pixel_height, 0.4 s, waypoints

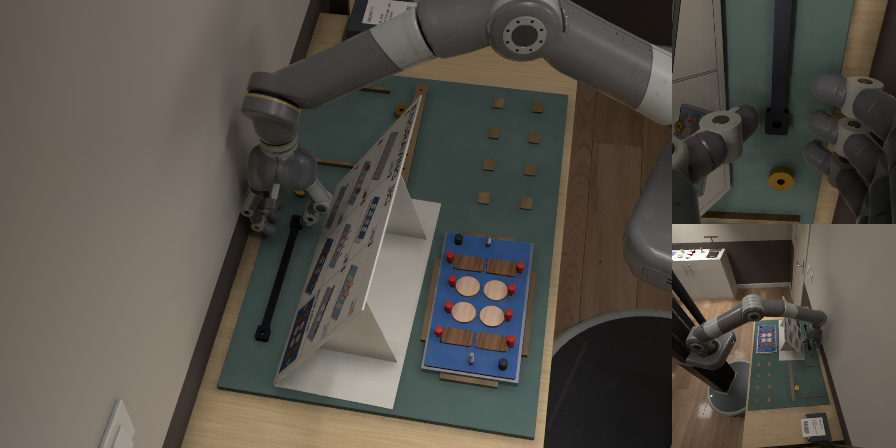R -140 1429 1153, 1 100 -1, -98 1 20, 36, tips 0 -31 176, 30 28 178, 0 28 178, -30 28 178. Base. Camera 1487, -3 78 62, 100 4 0

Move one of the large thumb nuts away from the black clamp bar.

R301176057500500500503t500499500i500501500m500501500r500501500 B500500500
